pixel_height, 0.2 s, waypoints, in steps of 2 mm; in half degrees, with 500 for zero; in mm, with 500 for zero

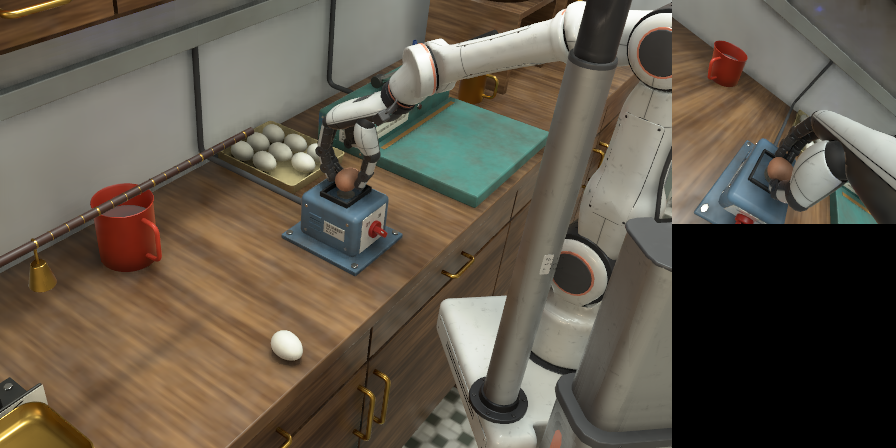R 64 751 1202, 0 100 0, -80 0 60, 36, tips 22 37 177, 33 94 178, 9 95 178, -15 61 80, -31 60 73. Camera 1756, 3 59 81, 100 -6 0

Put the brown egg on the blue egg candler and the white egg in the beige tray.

R346177498500500500485t500507499i499497499m500497499r500501500l501500500
